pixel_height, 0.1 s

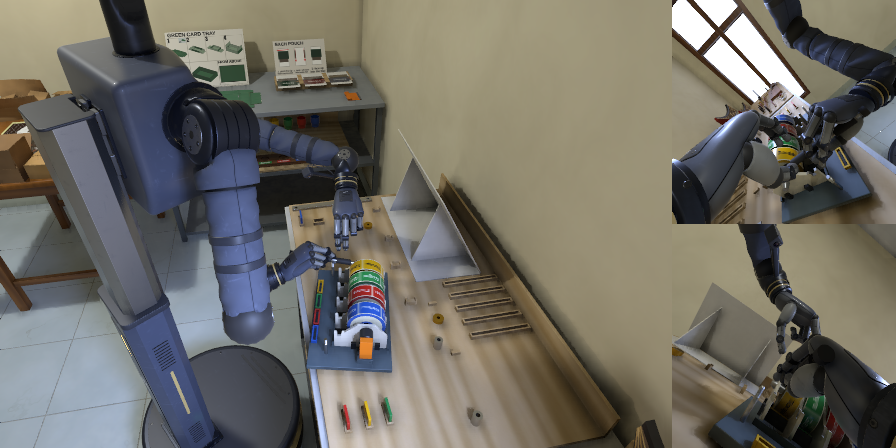R -18 783 843, 86 42 28, 39 -91 16, 0, tips 14 53 119, 22 44 123, 3 49 124, -10 43 55, -22 42 51. L 11 726 844, 2 94 -34, 0 34 94, 35, tips 15 -22 124, 24 -71 125, 6 -72 125, -10 -40 66, -21 -39 60. Base. Camera 891, 0 62 79, 100 1 0

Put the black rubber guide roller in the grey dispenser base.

R330260106500505501500t503501500i499499500m502491495r500499501l500500500 L341244160500501500501t500500500m500500500r500500500l500500500 B500500500
